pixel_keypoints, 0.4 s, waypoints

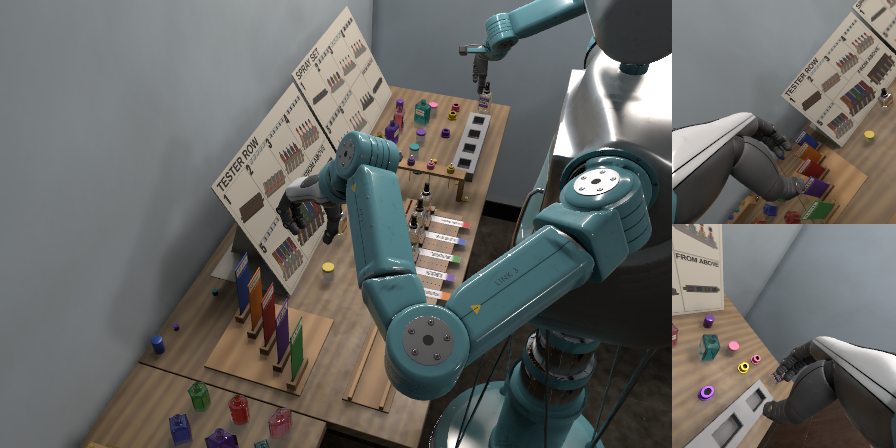R 386 -378 1704, 0 74 67, 10 -66 74, 42, tips 15 18 125, 24 75 126, 7 76 126. L -39 11 1048, 0 74 67, 86 34 -38, 42, tips 15 -18 124, 24 -75 126, 6 -75 125. Base. Camera 1030, 0 -74 -67

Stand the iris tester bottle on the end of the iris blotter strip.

R659209554649276554655262550t500500500i500500500m500500500 L474423500492519499459498501t500500500i500500500m500500500
